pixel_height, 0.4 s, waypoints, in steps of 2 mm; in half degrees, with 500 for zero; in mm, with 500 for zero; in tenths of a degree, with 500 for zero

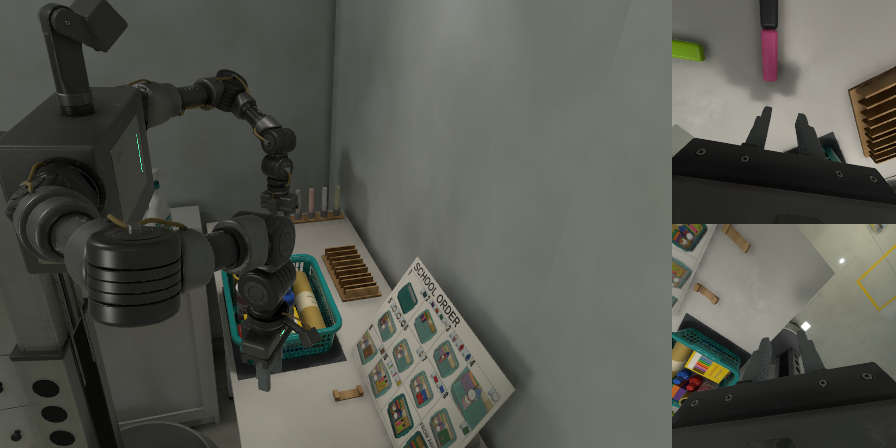R -87 717 684, 0 100 0, -33 0 -94, 36. L -137 883 1459, 5 100 -8, 90 -9 -43, 34. Base. Camera 1820, 2 51 86, 100 -4 0

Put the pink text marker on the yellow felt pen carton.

R269374551 L283220459509478508500 B500500500
